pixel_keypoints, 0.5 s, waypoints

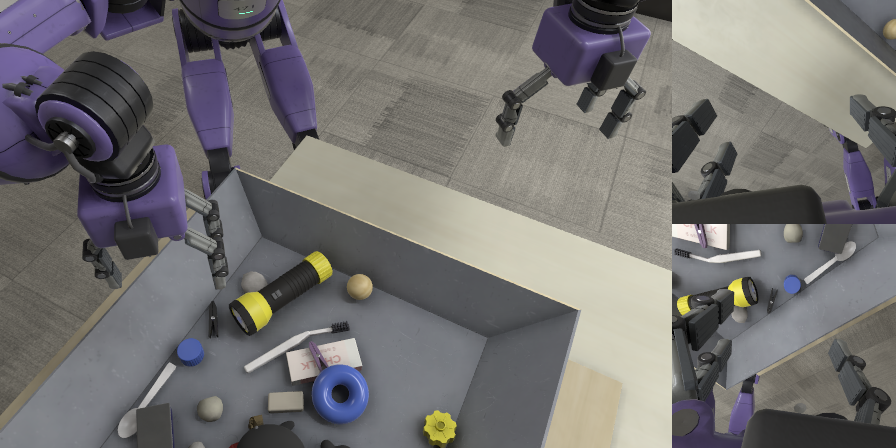R -203 53 627, -3 60 80, -97 17 -16, 106. L 286 -125 703, 0 61 79, -96 23 -18, 128. Camera 756, 1 -61 -79

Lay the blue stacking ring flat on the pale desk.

R478618532516685520427674544 L744244500662377500758344500
